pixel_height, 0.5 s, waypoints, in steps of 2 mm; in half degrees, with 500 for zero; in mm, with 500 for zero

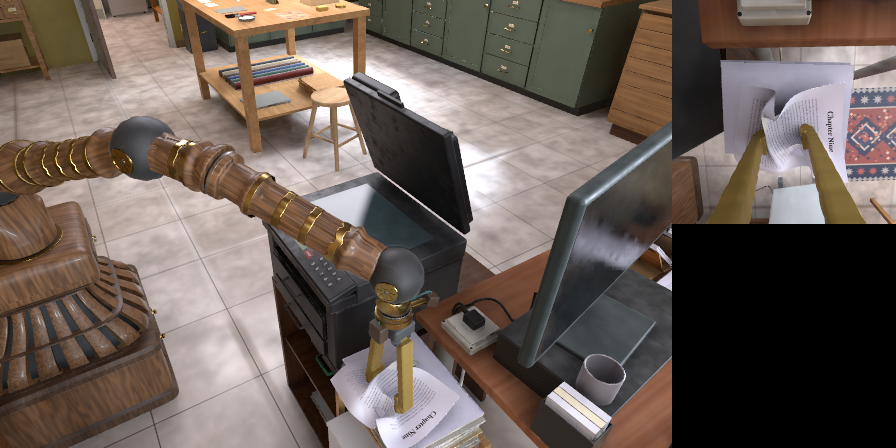R 87 870 606, 0 100 0, 60 0 -80, 67. Camera 1585, -2 59 81, 100 3 0

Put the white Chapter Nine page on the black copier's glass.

R388388356500501500489
